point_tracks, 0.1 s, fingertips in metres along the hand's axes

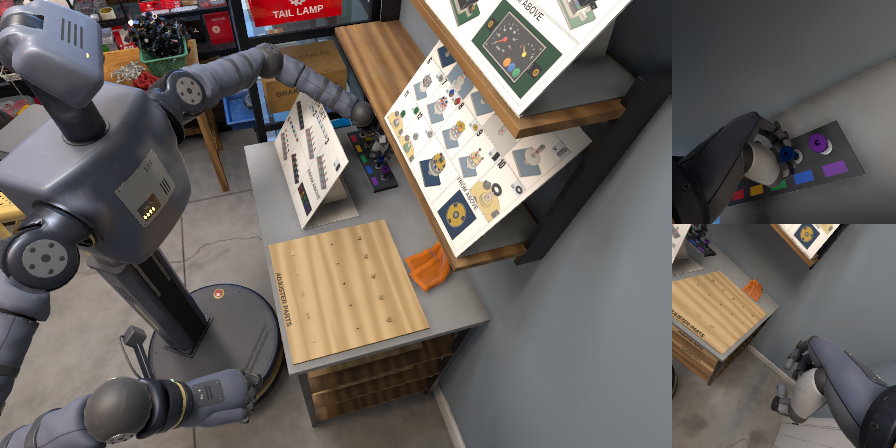R -172 294 689, 1 58 81, 93 -31 21, 11, tips 17 28 107, 17 66 108, 6 43 74, -10 40 66, -21 39 60. L 152 -227 1414, -12 63 77, -87 30 -39, 18, tips 16 -31 124, 24 -64 125, 6 -64 125, -10 -40 61, -21 -40 55. Base. Camera 1082, -1 -58 -81
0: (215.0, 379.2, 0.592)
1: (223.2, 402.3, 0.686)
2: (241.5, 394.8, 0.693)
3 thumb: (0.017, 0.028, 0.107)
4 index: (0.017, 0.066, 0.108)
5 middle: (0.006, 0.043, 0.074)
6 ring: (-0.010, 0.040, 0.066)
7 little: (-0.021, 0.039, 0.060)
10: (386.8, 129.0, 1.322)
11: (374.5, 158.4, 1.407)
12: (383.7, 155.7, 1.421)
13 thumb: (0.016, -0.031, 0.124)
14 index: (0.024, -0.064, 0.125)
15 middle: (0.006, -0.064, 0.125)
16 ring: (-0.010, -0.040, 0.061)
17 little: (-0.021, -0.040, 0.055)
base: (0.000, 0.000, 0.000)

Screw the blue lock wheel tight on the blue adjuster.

0: (215.1, 379.3, 0.592)
1: (223.2, 402.5, 0.686)
2: (241.7, 394.9, 0.693)
5 middle: (0.006, 0.043, 0.073)
7 little: (-0.021, 0.039, 0.059)
10: (387.3, 129.9, 1.318)
11: (376.1, 156.9, 1.412)
12: (382.6, 157.0, 1.416)
13 thumb: (0.015, -0.044, 0.120)
14 index: (0.023, -0.057, 0.123)
15 middle: (0.006, -0.056, 0.122)
16 ring: (-0.010, -0.040, 0.059)
17 little: (-0.020, -0.040, 0.054)
